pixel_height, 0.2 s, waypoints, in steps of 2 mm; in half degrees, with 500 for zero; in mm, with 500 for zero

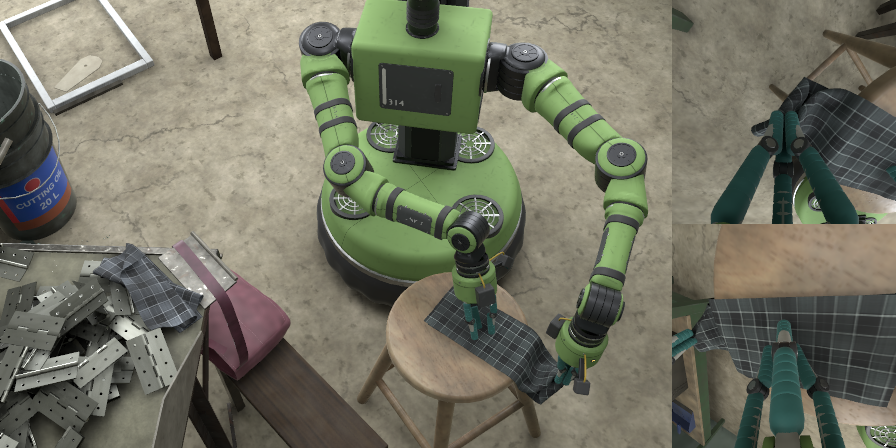R 197 1405 742, 13 91 -40, -96 22 18, 28. L 345 1415 635, -13 98 -14, -95 -17 -28, 4. Camera 1872, -6 81 58, 100 7 0

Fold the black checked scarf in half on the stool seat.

R479328232500500500499 L561377225500500500510
